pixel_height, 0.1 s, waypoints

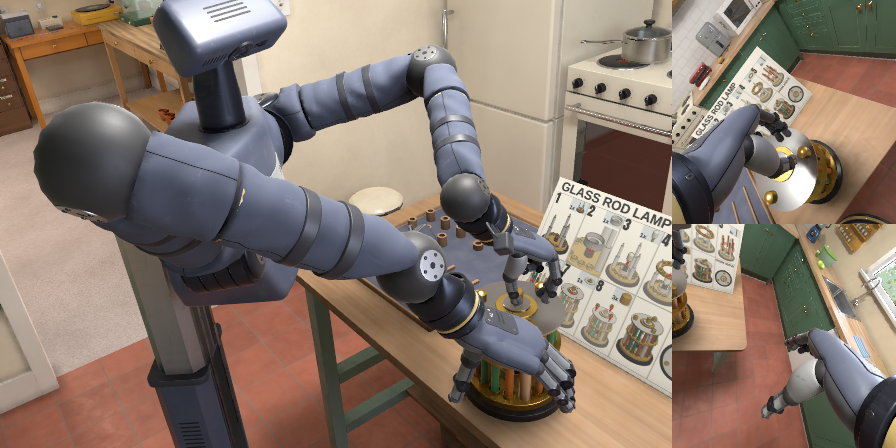R 142 552 540, 0 100 0, 100 0 -3, 96, tips 15 -12 123, 21 106 124, 4 106 125, -13 107 122, -28 104 102. L 251 640 831, 0 100 0, -99 0 -17, 29, tips 15 -25 125, 24 -69 125, 6 -68 125, -10 -40 66, -21 -39 59. Base. Camera 892, -5 49 87, 99 11 0

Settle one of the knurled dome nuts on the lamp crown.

R506390340 L529311223500489500501t500500500i500500500m500500500r500500500l500500499 B500500499
